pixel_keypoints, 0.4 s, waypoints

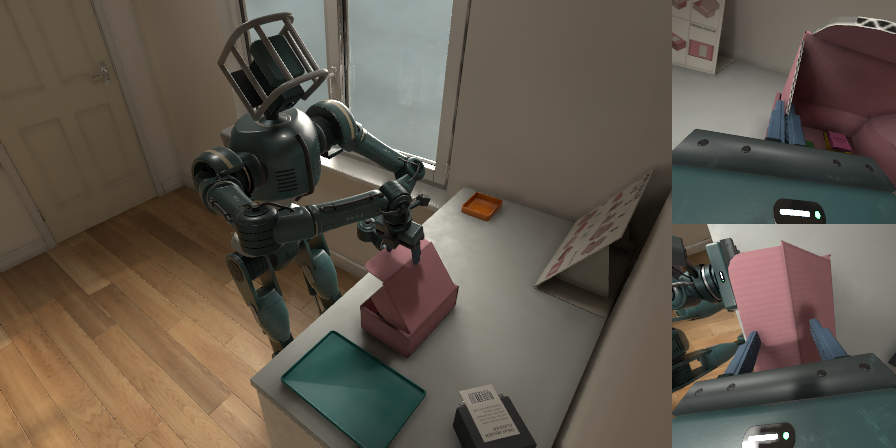R 172 74 1080, 22 63 75, 76 37 -53, 69. L 254 114 1203, 76 46 -46, -65 44 -62, 2. Base. Camera 920, -4 -81 -59

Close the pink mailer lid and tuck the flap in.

R560520527555557517582573517 L554528498587560502589556498 B500500500
